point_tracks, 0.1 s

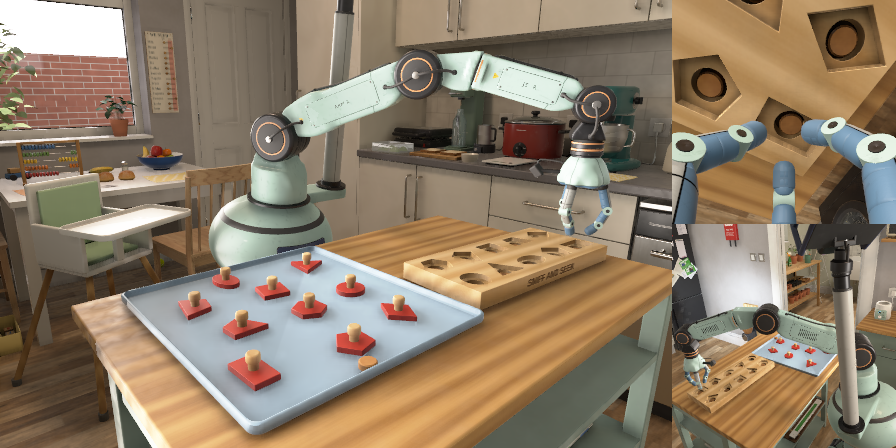R 508 6 1006, 0 96 26, 82 -15 56, 31, tips 0 -23 146, 21 12 147, -20 12 146. Base. Camera 1224, 0 -97 -26
0: (583.1, 169.4, 0.975)
1: (569.0, 227.8, 0.992)
2: (581.9, 224.0, 1.020)
3: (0.000, -0.023, 0.146)
4: (0.021, 0.012, 0.147)
5: (-0.020, 0.012, 0.146)
base: (0.000, 0.000, 0.000)

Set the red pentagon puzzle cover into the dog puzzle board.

0: (574.9, 163.4, 0.951)
1: (560.6, 223.3, 0.969)
2: (574.0, 219.5, 0.997)
4: (0.020, 0.011, 0.146)
5: (-0.020, 0.012, 0.147)
